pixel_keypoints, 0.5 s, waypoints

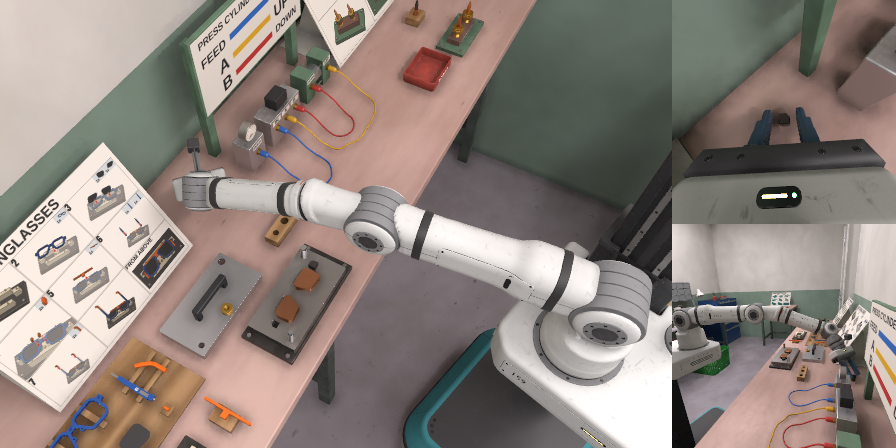R -312 -101 1440, -21 -16 96, 95 -25 17, 34. Base. Camera 1177, 0 -55 -83

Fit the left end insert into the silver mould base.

R365441500359435502370431498 B500500500
